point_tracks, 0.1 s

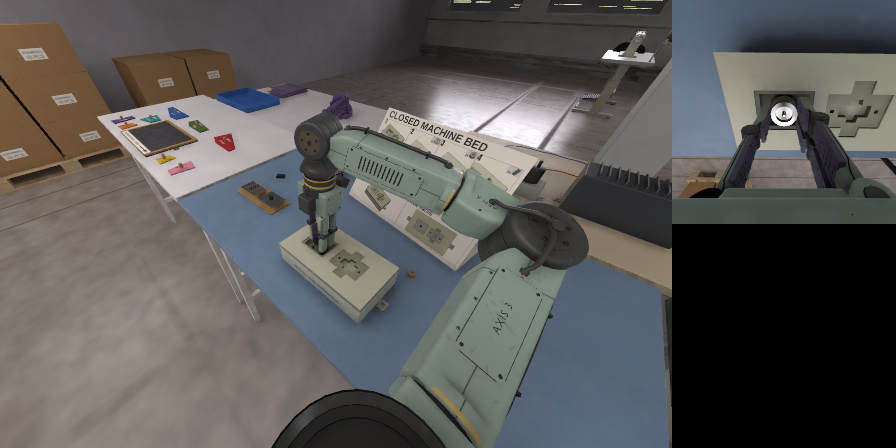R -39 32 591, -4 76 65, 73 46 -50, 32. Base. Head 12 42. Camera 504, 0 -74 -67
0: (318.9, 194.7, 0.514)
1: (311.8, 230.8, 0.604)
2: (326.7, 241.3, 0.578)
base: (0.000, 0.000, 0.000)
head: (0.211, 0.738)

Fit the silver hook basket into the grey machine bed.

0: (320.8, 196.4, 0.522)
1: (313.3, 233.6, 0.607)
2: (325.7, 242.4, 0.585)
